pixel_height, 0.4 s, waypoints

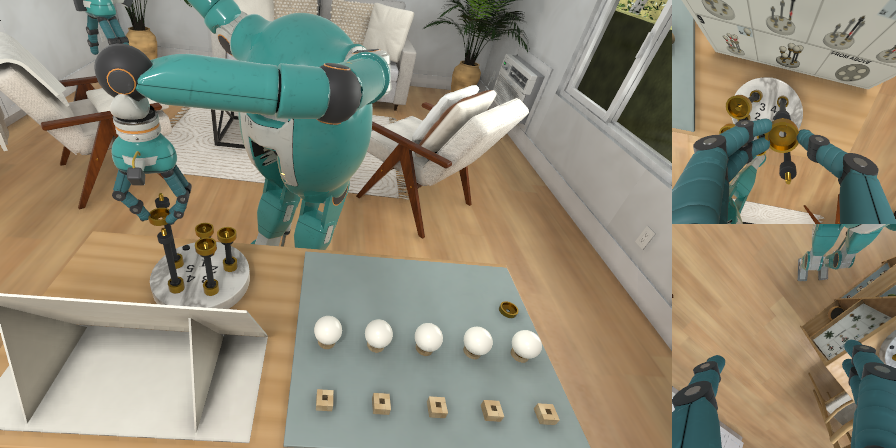R -525 321 1003, 0 100 0, 80 0 -61, 126, tips 0 -75 146, 12 74 147, -12 74 147. L -265 426 535, 0 100 0, -99 0 -16, 27, tips 0 23 145, 12 -21 146, -12 -23 146. Base. Camera 646, 6 62 78, 100 -10 0

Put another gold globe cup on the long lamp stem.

R109055325 L158216212500500500485t500487496i500509497m500513496
